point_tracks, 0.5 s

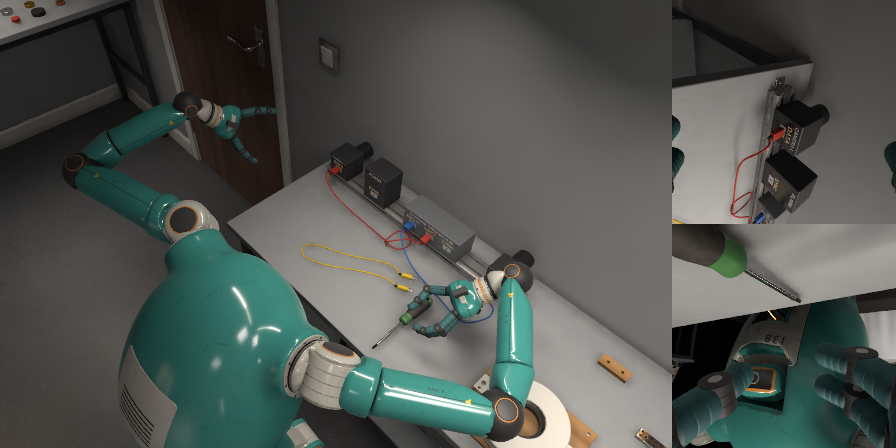R 188 213 1238, -86 41 31, 18 80 -57, 39, tips 0 -29 146, 12 28 147, -12 28 147. L -212 -251 1524, 70 21 69, 42 -89 -16, 126, tips 0 75 145, 12 -74 147, -12 -74 147. Base. Camera 1165, 0 -66 -75
0: (465.6, 296.7, 1.201)
1: (413.4, 304.4, 1.254)
2: (420.2, 327.6, 1.221)
3: (0.000, -0.029, 0.146)
4: (0.012, 0.028, 0.147)
5: (-0.012, 0.028, 0.147)
10: (224.5, 119.8, 1.442)
11: (270.5, 110.1, 1.512)
12: (249.9, 157.6, 1.536)
13: (0.000, 0.075, 0.145)
14: (0.012, -0.074, 0.147)
15: (-0.012, -0.074, 0.147)
base: (0.000, 0.000, 0.000)

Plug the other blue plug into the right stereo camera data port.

0: (476.5, 293.9, 1.196)
1: (427.3, 309.2, 1.256)
2: (440.1, 332.0, 1.233)
4: (0.012, 0.028, 0.146)
10: (224.5, 119.8, 1.442)
11: (270.5, 110.2, 1.513)
12: (249.9, 157.7, 1.536)
